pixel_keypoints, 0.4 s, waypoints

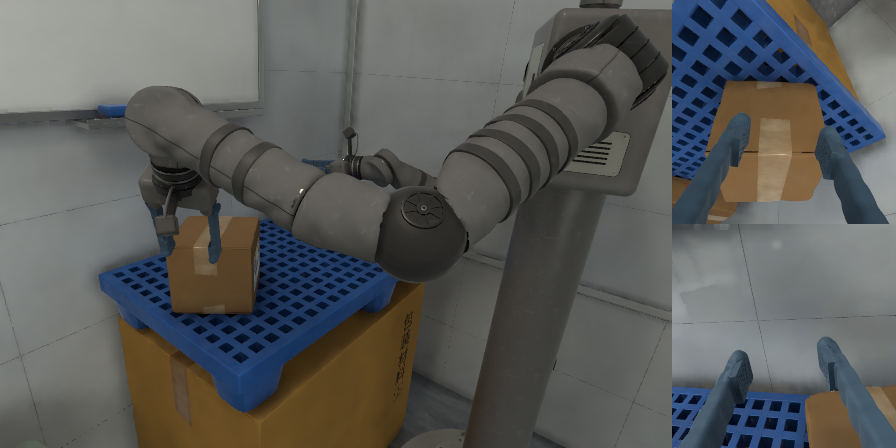R -101 -161 1161, -90 -7 43, 43 -35 83, 62. L -244 41 687, -14 68 72, -99 -15 -6, 62. Camera 1205, 6 -93 -36

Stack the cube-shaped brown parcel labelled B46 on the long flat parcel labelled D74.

R482426481435427455446401447 L349460510336534507385540509
